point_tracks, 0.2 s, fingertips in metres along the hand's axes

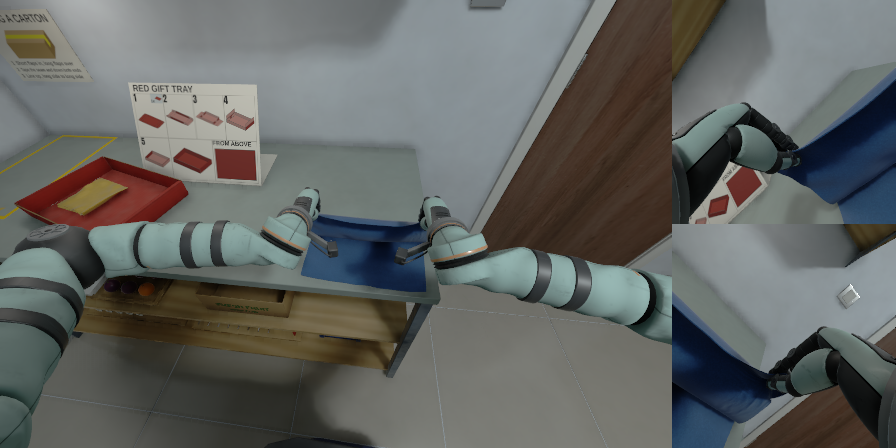R 192 -9 561, 9 20 98, 10 -98 19, 0, tips 13 31 106, 18 40 105, 3 39 106. L -47 -31 593, 9 19 98, -10 98 -18, 0, tips 13 -30 105, 18 -42 105, 4 -42 106. Base. Head 8 36. Camera 1312, -3 -68 -73
0: (439.5, 203.5, 0.444)
1: (422.5, 223.1, 0.559)
2: (422.9, 214.2, 0.563)
3 thumb: (0.013, 0.031, 0.106)
4 index: (0.018, 0.040, 0.105)
5 middle: (0.003, 0.039, 0.106)
10: (303.5, 194.2, 0.476)
11: (314.0, 214.0, 0.591)
12: (315.0, 205.6, 0.595)
13 thumb: (0.013, -0.030, 0.105)
14 index: (0.018, -0.042, 0.105)
15 middle: (0.004, -0.042, 0.106)
base: (0.000, 0.000, 0.000)
head: (0.138, 0.629)

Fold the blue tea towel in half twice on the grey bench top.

0: (438.2, 214.0, 0.444)
1: (421.6, 230.6, 0.559)
2: (422.0, 221.6, 0.563)
3 thumb: (0.014, 0.048, 0.099)
4 index: (0.016, 0.030, 0.101)
5 middle: (0.004, 0.034, 0.103)
10: (302.4, 203.7, 0.477)
11: (313.3, 221.0, 0.592)
12: (314.2, 212.6, 0.596)
13 thumb: (0.014, -0.047, 0.099)
14 index: (0.017, -0.032, 0.101)
15 middle: (0.004, -0.036, 0.103)
